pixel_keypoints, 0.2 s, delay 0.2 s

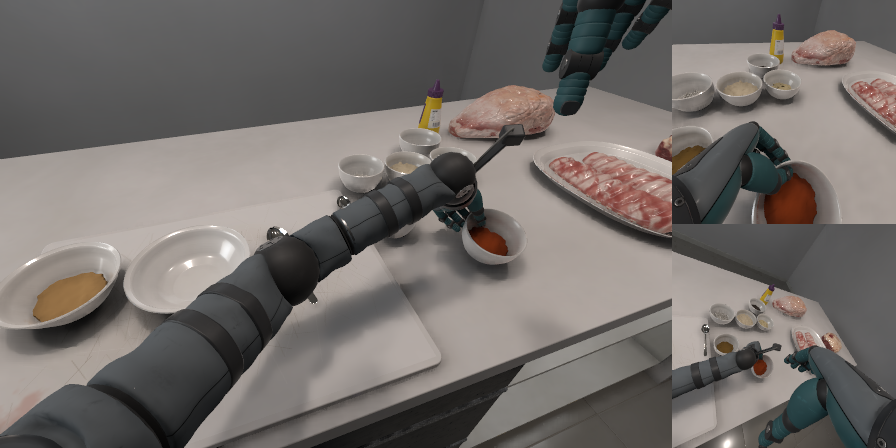R 176 -115 239, 0 77 64, 45 -57 69, 96, tips 15 -12 123, 21 106 124, 4 106 125, -13 107 122, -28 104 102. L 276 -11 606, 65 60 47, 17 49 -86, 0, tips 14 -40 124, 18 -52 125, 4 -53 124, -13 -50 122, -28 -50 109. Camera 433, 0 -77 -64

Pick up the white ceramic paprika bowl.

R834065496733307498724252498 L620381431655454436648448438t507468483i501521490m500508496r501505498l500500500
